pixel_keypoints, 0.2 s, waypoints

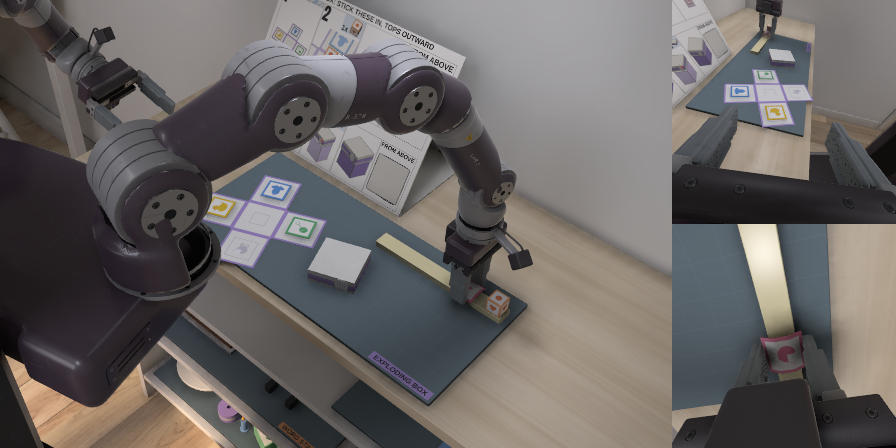R 210 98 1327, -1 73 69, 68 -50 54, 40. L -331 -183 1454, 75 64 -16, -60 54 -59, 94. Base. Camera 1816, 1 -72 -69

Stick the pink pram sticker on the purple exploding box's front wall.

R639509500620603501641575499 L263280500 B500500500
